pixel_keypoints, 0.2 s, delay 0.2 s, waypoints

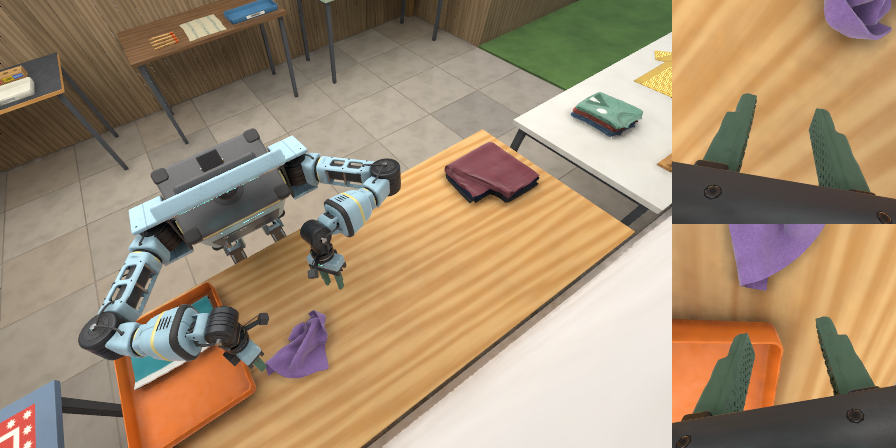R -228 388 871, 20 70 68, 77 32 -55, 48. L -6 192 995, 25 78 58, -83 -14 55, 42. Base. Camera 1874, -8 -56 -82

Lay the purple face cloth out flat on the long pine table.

R420677513425696511446711516 L476551518482591504496591518 B501500500
